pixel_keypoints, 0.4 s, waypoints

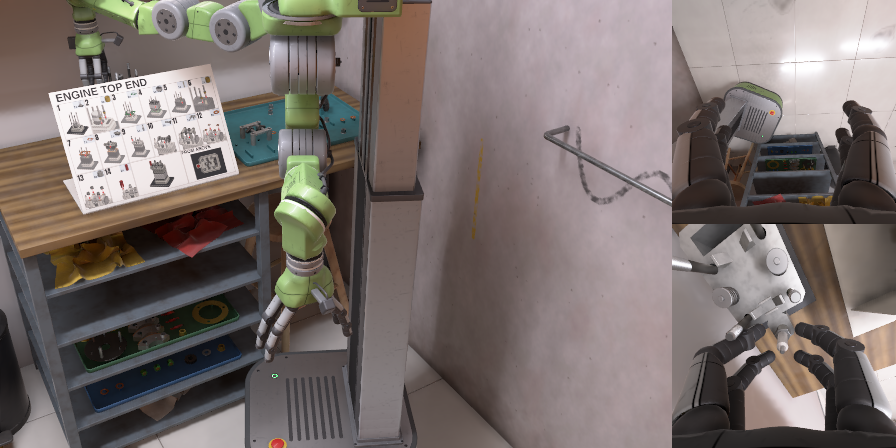R -656 -383 2031, 0 84 54, 11 54 -83, 32, tips 18 -28 146, 18 20 147, -18 20 146, -18 -19 147. L -54 194 1281, -3 84 54, -89 23 -40, 126, tips 18 74 147, 18 -74 147, -18 -74 147, -18 74 147. Base. Camera 1782, 2 -84 -54

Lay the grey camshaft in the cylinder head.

R246215493254275492252284495t500508500i500499500m500500500r500499500 L468583500429684500505647500
